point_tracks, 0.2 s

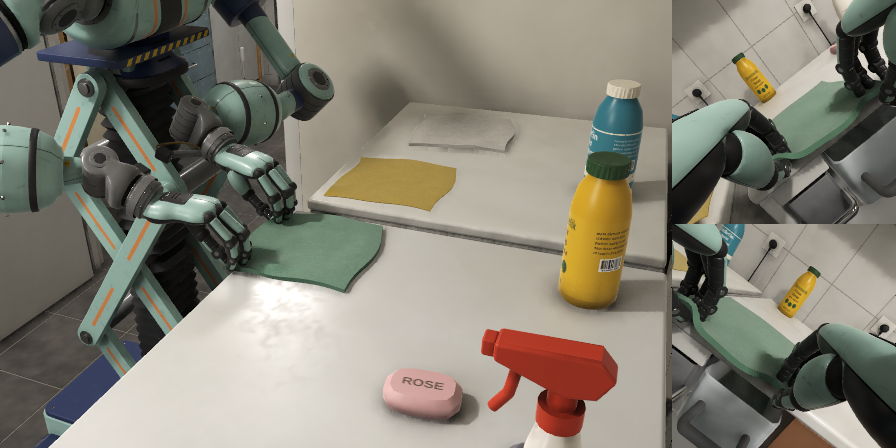R -161 52 1040, 43 84 33, 87 -29 -39, 14, tips 15 45 125, 21 73 126, 4 74 125, -13 63 122. L -110 -10 1154, 36 91 22, -74 14 65, 1, tips 16 -55 120, 21 -70 125, 4 -72 124, -13 -68 121. Camera 526, -2 -89 -46
0: (186.5, 188.7, 1.001)
1: (217.8, 260.9, 1.047)
2: (236.1, 254.7, 1.034)
3: (0.015, 0.045, 0.125)
4: (0.021, 0.073, 0.126)
5: (0.004, 0.074, 0.125)
6: (-0.013, 0.063, 0.122)
10: (239.7, 149.5, 1.128)
11: (264.0, 217.9, 1.161)
12: (272.7, 216.0, 1.147)
13: (0.016, -0.055, 0.120)
14: (0.021, -0.070, 0.125)
15: (0.004, -0.072, 0.124)
16: (-0.013, -0.068, 0.121)

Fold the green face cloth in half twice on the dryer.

0: (189.1, 186.3, 0.996)
1: (221.3, 258.0, 1.042)
2: (232.5, 254.8, 1.034)
3: (0.017, 0.058, 0.119)
4: (0.021, 0.063, 0.124)
5: (0.004, 0.068, 0.124)
6: (-0.012, 0.065, 0.122)
10: (242.5, 147.2, 1.124)
11: (264.6, 216.2, 1.159)
12: (273.1, 214.8, 1.146)
13: (0.016, -0.060, 0.118)
14: (0.021, -0.064, 0.124)
15: (0.004, -0.071, 0.125)
16: (-0.013, -0.066, 0.121)
